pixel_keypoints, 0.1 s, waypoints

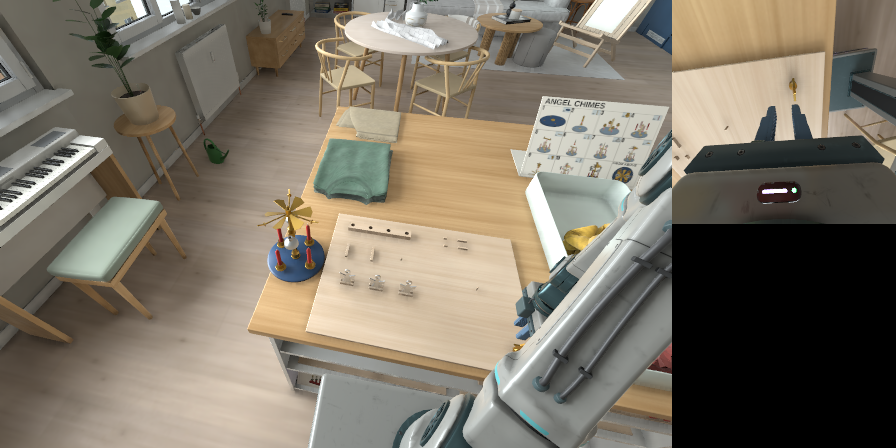R 437 248 708, 0 67 74, -24 72 -65, 22. Base. Head 10 48. Camera 784, 0 -67 -74

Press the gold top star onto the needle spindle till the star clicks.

R719637486689658488693684487 B500500500 E499500
